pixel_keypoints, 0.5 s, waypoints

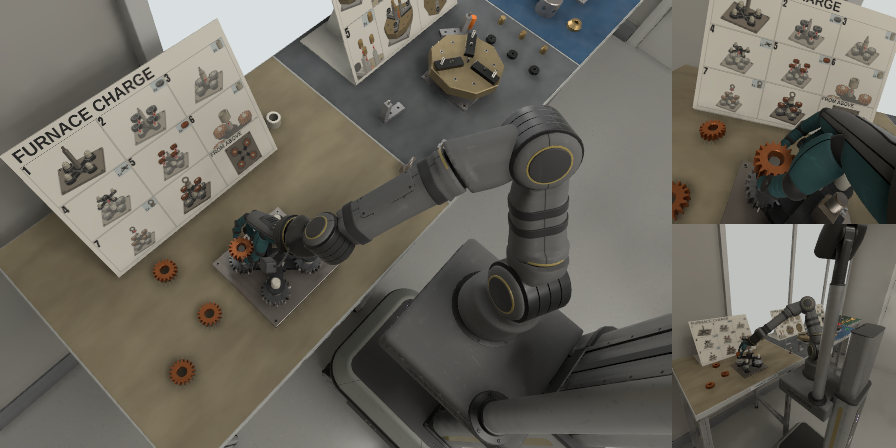R -168 41 856, -52 55 65, -49 -82 31, 25, tips 14 14 105, 13 65 105, 6 38 52. Base. Camera 912, 10 -40 -91

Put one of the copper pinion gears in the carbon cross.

R435481516411546517404526511t502520496i502481495m500499501 B500499500
